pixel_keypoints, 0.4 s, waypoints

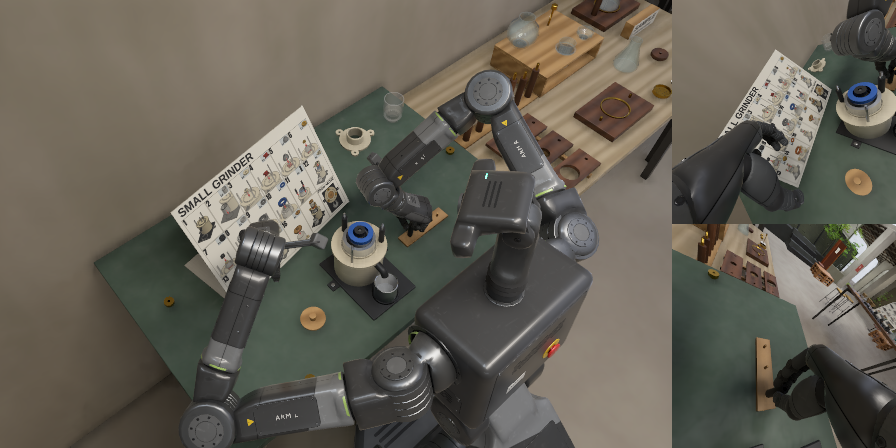R 189 1 1479, 1 57 82, 99 -14 9, 5, tips 15 35 124, 23 54 125, 6 57 125, -10 40 59, -21 40 53. L -127 71 1204, 1 58 82, 18 80 -57, 68, tips 15 -5 124, 24 -88 125, 6 -88 125, -10 -40 66, -21 -39 60. Base. Camera 2078, -1 -57 -82

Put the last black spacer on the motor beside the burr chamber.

R574437449565484453573484452t501507498i500496499m500495498r500501499l500501497 L431499499440580498435522501t500500500i500500500m500500500r500500499l500500500 B500500500
